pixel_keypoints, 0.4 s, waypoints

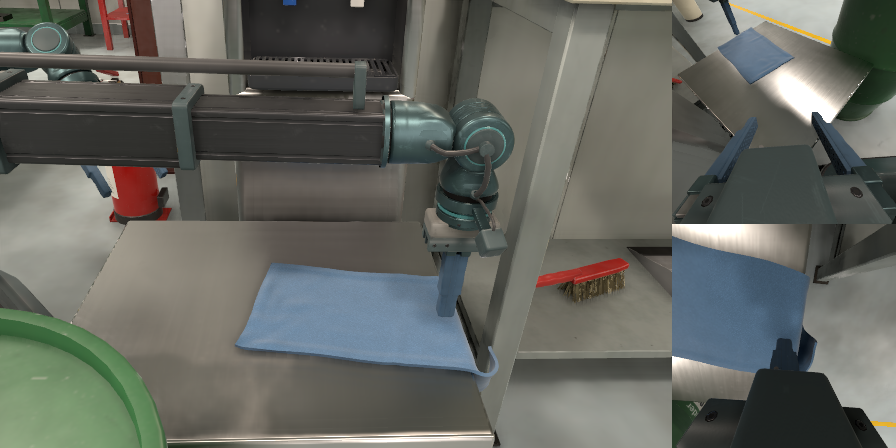R 144 108 691, -4 85 52, 100 1 6, 0. L -304 -68 790, 55 83 -10, -67 37 -64, 80. Camera 909, 3 -85 -52

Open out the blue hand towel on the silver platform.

R624488487601607488620607488 L255318488
